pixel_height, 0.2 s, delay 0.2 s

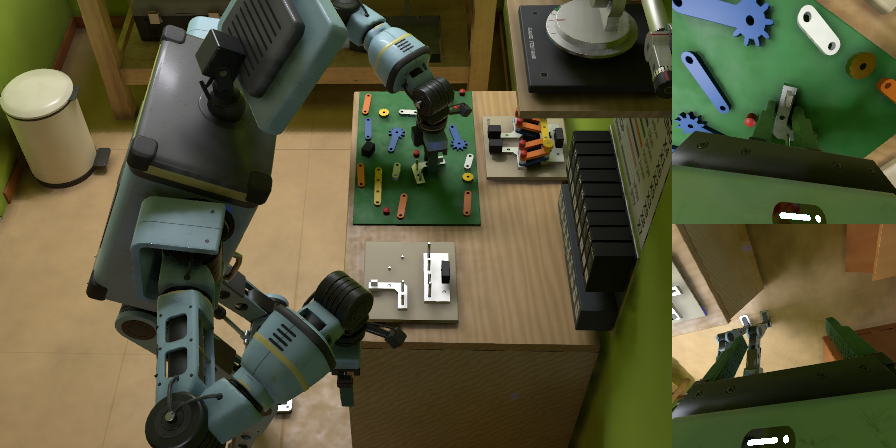R -45 1341 803, 0 100 0, -5 0 -100, 110. L 147 1541 1484, 0 100 0, 18 0 -98, 24. Base. Camera 1563, -4 76 64, 100 5 0

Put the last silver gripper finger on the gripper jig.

L430159028500499500476 B500500500
